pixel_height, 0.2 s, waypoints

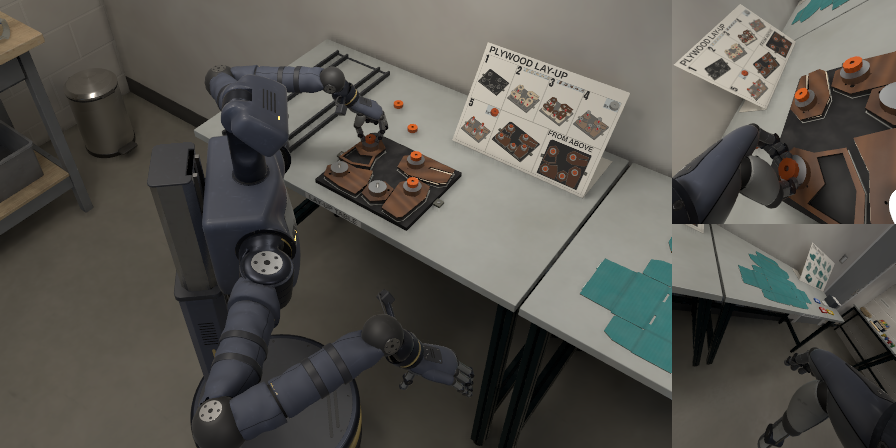R 141 1195 719, 0 100 0, 100 0 8, 96, tips 15 -12 123, 21 106 124, 4 106 125, -13 107 122, -28 104 102. L 46 1287 1592, -1 100 1, -100 -1 -5, 23, tips 16 -26 124, 23 -65 126, 5 -64 125, -9 -41 57, -22 -41 51. Base. Camera 1351, -3 72 69, 100 4 0

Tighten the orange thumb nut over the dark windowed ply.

R433381155t500500500i500500500r500500500 L370136064500542499485t501471489i498517494m500512495r499499499l500500499 B500500500
